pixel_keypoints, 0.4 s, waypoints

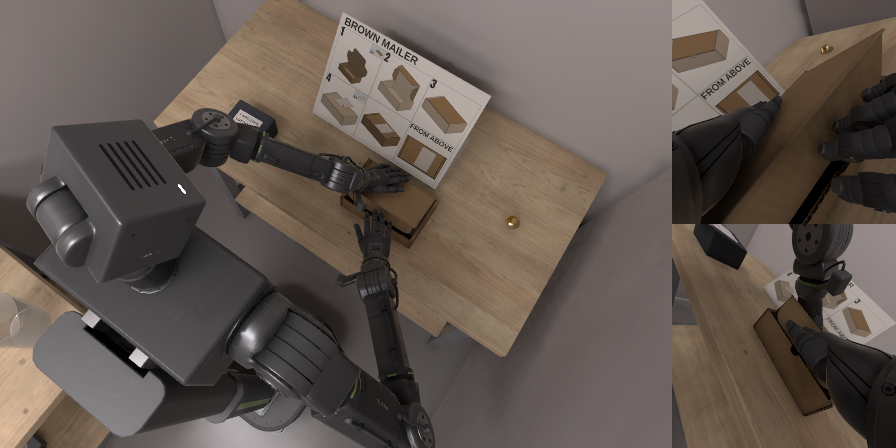R 83 59 1179, 2 13 99, 6 -99 13, 25, tips 47 87 62, 23 121 82, 3 129 86, -13 121 82, -33 103 71. L 115 -70 1244, 13 48 87, -83 53 -16, 26, tips 47 -87 62, 23 -122 79, 4 -129 86, -15 -121 82, -34 -103 69. Base. Camera 1200, -1 -32 -95

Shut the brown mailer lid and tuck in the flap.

R531535503528553503529531503t499499501i500500500m499499501r496502499l500500500 L536433509537467516548454509t500501501i500504506m500500500r499500500l501500503 B500500500
